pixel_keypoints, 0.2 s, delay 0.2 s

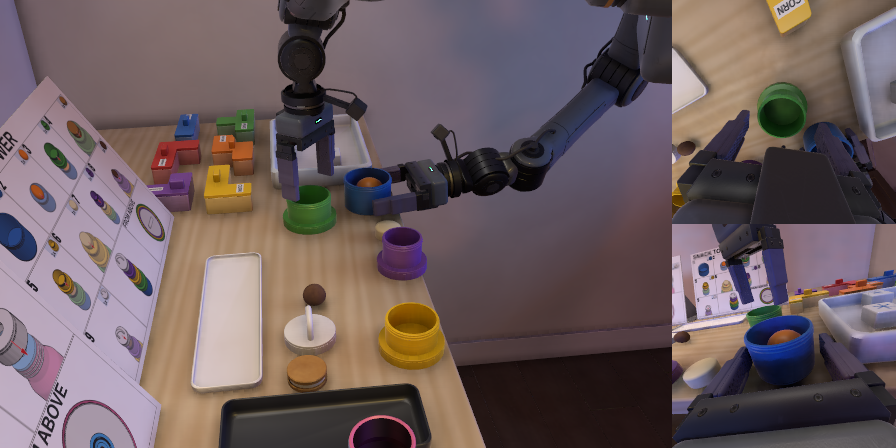R 65 -54 1156, -98 19 -9, -18 -49 85, 94. L -45 -73 1083, 3 86 50, 52 -44 73, 94. Base. Camera 557, -3 -86 -50

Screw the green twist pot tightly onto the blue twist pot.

R593436499534477499521434499 L466334501488417501450457501 B500500500
